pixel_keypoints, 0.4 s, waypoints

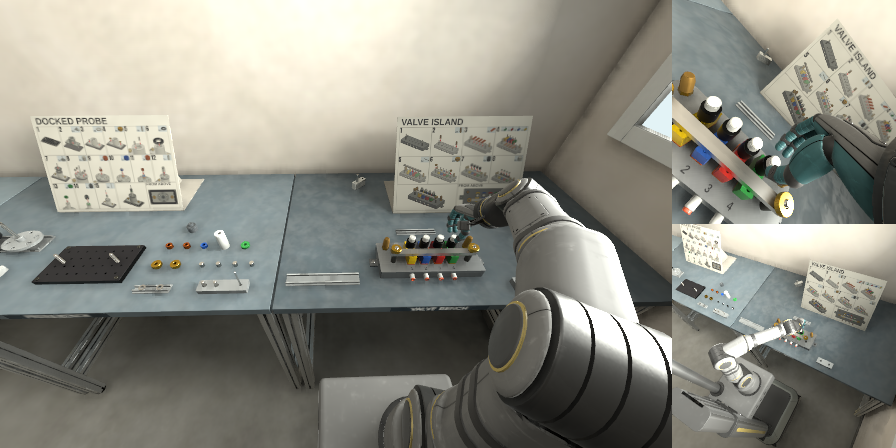R 300 25 618, -1 72 69, -2 -69 72, 23, tips 13 22 105, 18 57 105, 3 57 105. Base. Camera 550, 0 -72 -69

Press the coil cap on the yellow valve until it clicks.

R606442461592510470588495463t500500500i500500500m500500500 B500500500
